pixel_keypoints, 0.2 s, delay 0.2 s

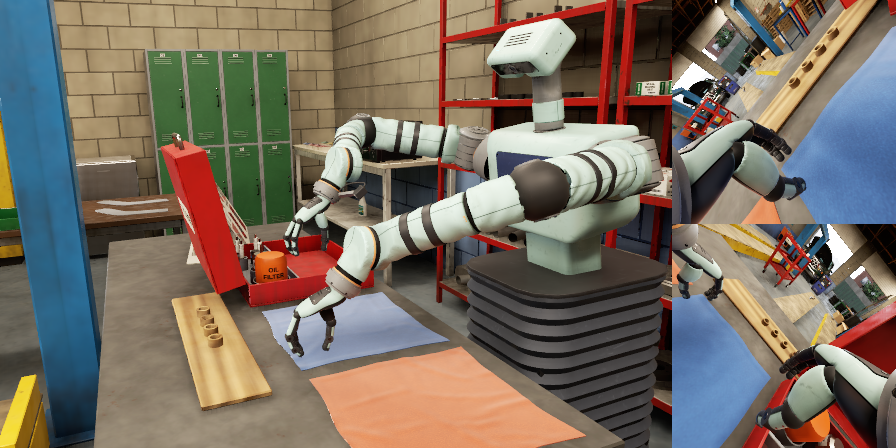R -58 54 1167, 3 97 23, -89 13 -43, 55, tips 13 6 105, 18 72 106, 4 74 105. L -41 217 941, 1 98 22, 97 -6 23, 34, tips 13 -16 104, 18 -62 105, 3 -63 105. Base. Camera 448, -3 -97 -22

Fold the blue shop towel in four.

R453486497467562493443568500t500508500i500490500m500490500 L476588502492682502459687501t500500500i500500500
